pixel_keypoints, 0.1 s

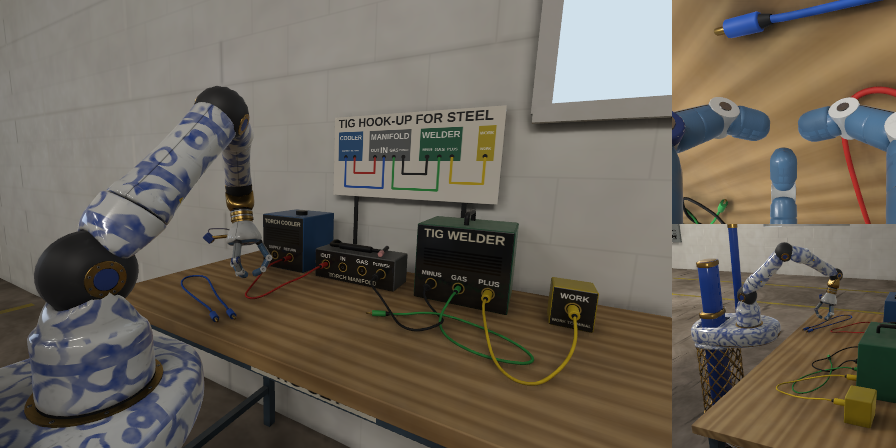R -232 141 885, 15 98 -15, 20 12 97, 21, tips 0 -19 133, 16 9 132, -16 9 132. Base. Camera 1216, 2 -99 -15

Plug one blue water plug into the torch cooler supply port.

R402521498400585472406589481t500500499i500500500m501500500
